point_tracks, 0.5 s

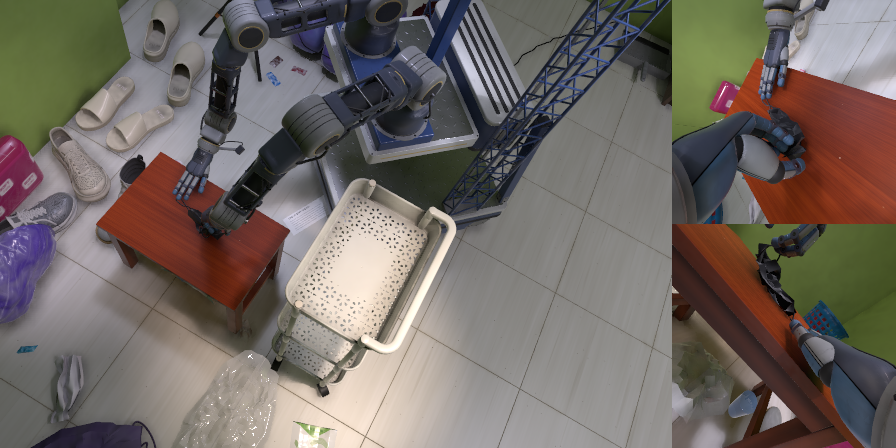R -416 -116 1678, -27 64 72, -39 61 -69, 25, tips 46 87 62, 22 120 82, 4 129 86, -15 122 82. L -311 13 1519, 5 57 82, 76 51 -40, 22, tips 13 -22 104, 18 -57 106, 3 -57 106, -10 -57 102. Camera 1842, 16 -40 -90
0: (201.0, 155.6, 1.591)
1: (201.3, 180.4, 1.693)
2: (193.0, 188.8, 1.662)
3: (0.046, 0.087, 0.062)
4: (0.022, 0.120, 0.082)
5: (0.004, 0.129, 0.086)
6: (-0.015, 0.122, 0.082)
10: (210.9, 201.4, 1.420)
11: (226.6, 231.7, 1.510)
12: (216.2, 223.7, 1.527)
13: (0.013, -0.022, 0.104)
14: (0.018, -0.057, 0.106)
15: (0.003, -0.057, 0.106)
16: (-0.010, -0.057, 0.102)

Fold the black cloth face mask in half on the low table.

0: (201.0, 157.0, 1.596)
1: (201.1, 182.1, 1.696)
2: (195.6, 187.9, 1.676)
4: (0.022, 0.122, 0.079)
5: (0.003, 0.114, 0.099)
6: (-0.015, 0.119, 0.085)
10: (202.8, 196.4, 1.400)
11: (215.4, 230.1, 1.485)
12: (207.9, 220.0, 1.506)
15: (0.003, -0.058, 0.106)
